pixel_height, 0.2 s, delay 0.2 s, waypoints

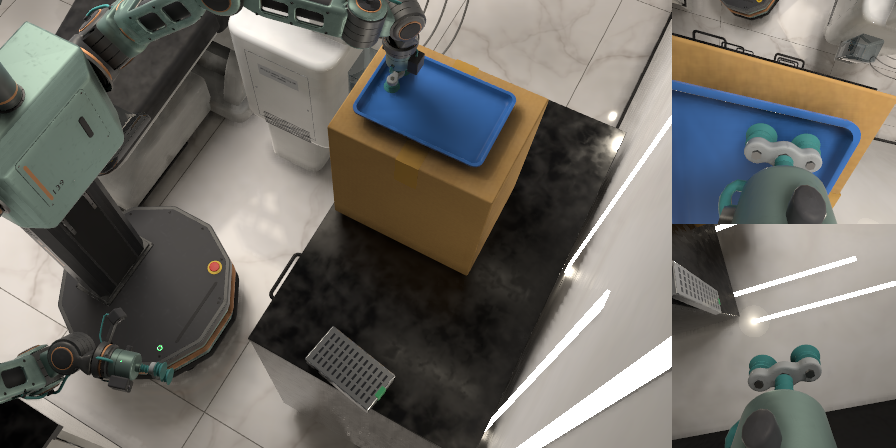R -366 1309 307, 98 0 -21, 0 -100 -1, 40. L 78 1199 877, -1 100 0, 51 0 86, 0. Camera 1587, -4 91 42, 100 4 0

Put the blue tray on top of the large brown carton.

R166373278500499501500 L396079388501500499500
